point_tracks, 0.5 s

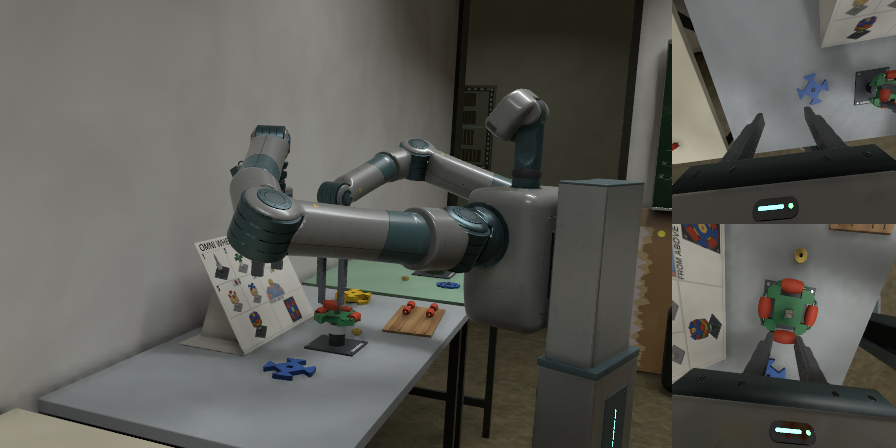R -12 188 1666, -4 99 13, 93 8 -36, 39. L -144 90 1394, -4 99 13, 38 -11 92, 75. Base. Camera 540, 4 -99 -13
0: (331.8, 250.9, 1.651)
1: (319.2, 296.7, 1.677)
2: (341.1, 299.6, 1.656)
10: (268.0, 209.1, 1.378)
11: (277.0, 262.3, 1.438)
12: (255.4, 269.8, 1.351)
base: (0.000, 0.000, 0.000)

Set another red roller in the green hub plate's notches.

0: (331.5, 256.7, 1.652)
1: (320.7, 302.5, 1.677)
2: (338.8, 305.0, 1.659)
10: (268.0, 209.1, 1.378)
11: (276.9, 262.3, 1.438)
12: (255.3, 269.9, 1.351)
